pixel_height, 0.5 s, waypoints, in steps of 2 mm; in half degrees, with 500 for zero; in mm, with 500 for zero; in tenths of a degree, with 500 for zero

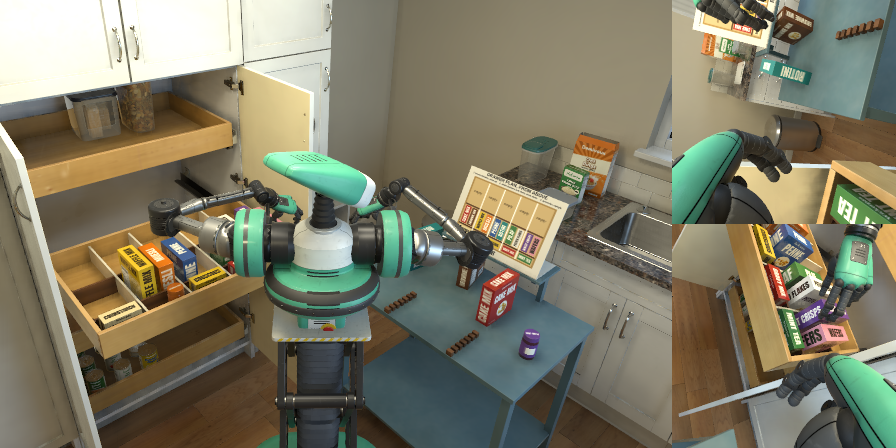R 148 1011 1705, 4 98 22, -99 1 12, 59, tips 15 10 124, 23 83 125, 6 83 125, -10 40 66, -22 39 59. L -149 1024 1761, -12 87 48, -97 1 -25, 59, tips 15 -10 124, 24 -84 125, 6 -84 125, -10 -40 66, -21 -39 59. Base. Camera 2153, 2 50 86, 100 -4 0

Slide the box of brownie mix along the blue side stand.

R366227571500500500499t500500500i500500500m500500500r500500499l500500500 L285220564500500500499t500500500i500500500m500500500r500500499l500500500 B515472377
